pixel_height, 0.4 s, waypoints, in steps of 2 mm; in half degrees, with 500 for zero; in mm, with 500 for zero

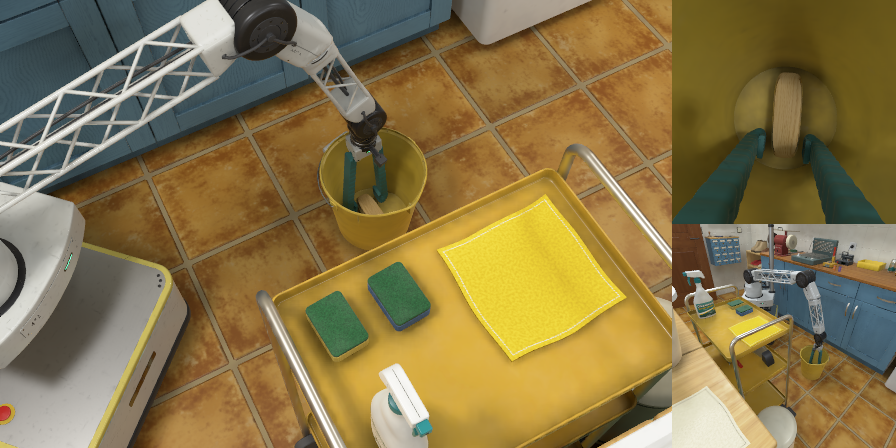R -5 1917 1138, 0 100 0, -89 0 -46, 67. Camera 1963, -4 87 48, 100 5 0

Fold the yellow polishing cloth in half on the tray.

R363168104500500500500
